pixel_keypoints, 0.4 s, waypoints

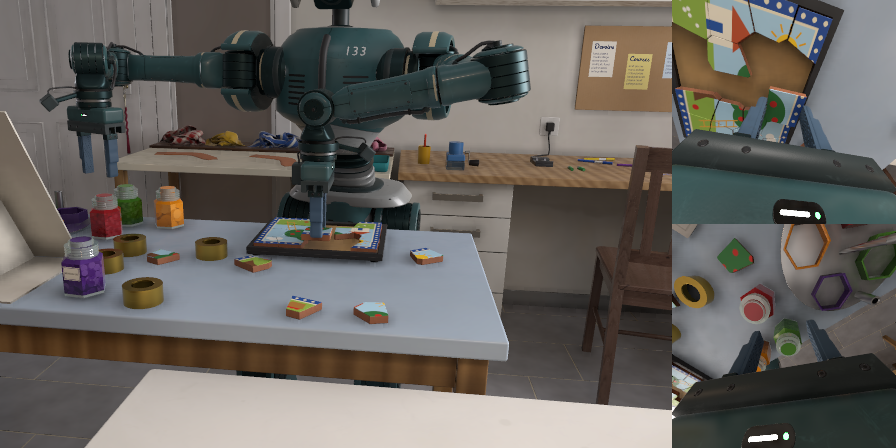R -466 -109 1179, -2 96 27, -86 -15 49, 61. L -32 4 1067, -1 96 27, -9 27 -96, 46. Base. Camera 343, 2 -96 -27

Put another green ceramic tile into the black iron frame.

R259325500 L483408502480514505484500499 B500500500
